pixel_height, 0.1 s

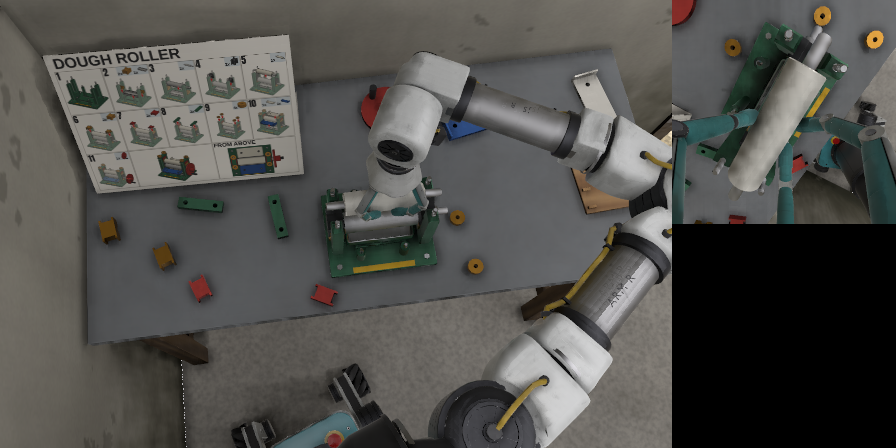R 81 999 363, -1 100 0, 13 0 -99, 35, tips 0 -36 201, 15 10 199, -14 10 199. Base. Camera 1179, 0 95 31, 100 0 0

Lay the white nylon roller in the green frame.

R384208170500501500485t500524495i493483495m508483495 B500500500
